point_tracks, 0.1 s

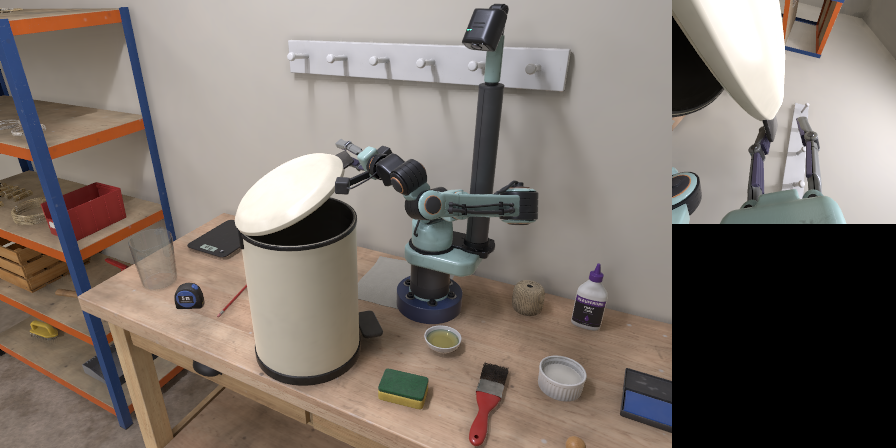R 24 -139 998, -48 -31 82, -48 -70 -54, 34. Camera 806, -4 -89 -45
0: (380.6, 165.8, 0.899)
1: (353.4, 163.2, 1.013)
2: (340.8, 142.2, 0.984)

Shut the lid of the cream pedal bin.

0: (385.6, 184.9, 0.915)
1: (361.3, 183.7, 1.032)
2: (351.7, 160.7, 1.009)
